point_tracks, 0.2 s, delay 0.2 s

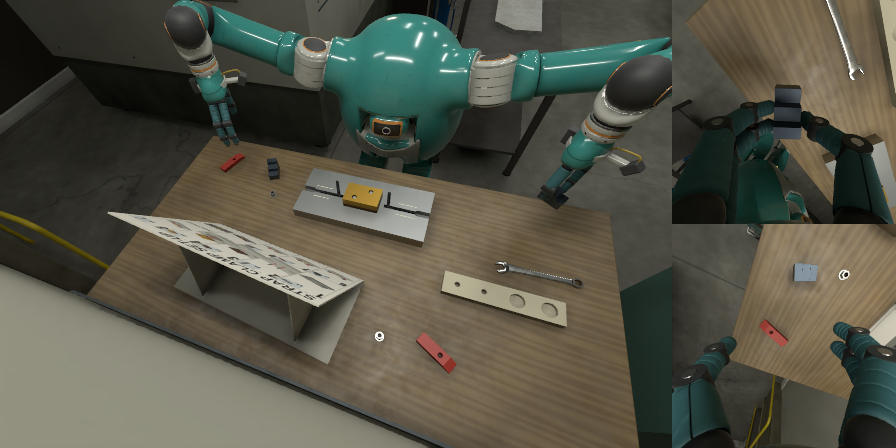R -274 -263 789, 9 53 84, 14 83 -54, 108, tips 0 -63 146, 12 61 147, -12 62 147. L 454 -74 623, 9 54 84, -81 53 -25, 23, tips 0 24 145, 12 -17 146, -12 -17 146. Base. Camera 660, -9 -53 -84
0: (210.5, 80.4, 0.688)
1: (231.9, 107.8, 0.823)
2: (229.4, 139.4, 0.754)
3: (0.000, -0.063, 0.146)
4: (0.012, 0.061, 0.147)
5: (-0.012, 0.062, 0.147)
10: (589.3, 143.5, 0.523)
11: (546.9, 192.6, 0.618)
12: (559.9, 182.2, 0.629)
13: (0.000, 0.024, 0.145)
14: (0.012, -0.017, 0.146)
15: (-0.012, -0.017, 0.146)
base: (0.000, 0.000, 0.000)

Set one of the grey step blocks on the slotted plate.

0: (210.5, 80.6, 0.688)
1: (231.9, 107.9, 0.823)
2: (229.4, 139.5, 0.754)
4: (0.012, 0.062, 0.147)
10: (551.4, 140.5, 0.526)
11: (515.4, 185.6, 0.627)
12: (528.9, 183.3, 0.627)
13: (0.000, 0.015, 0.142)
14: (0.012, -0.009, 0.144)
15: (-0.012, -0.009, 0.144)
base: (0.000, 0.000, 0.001)
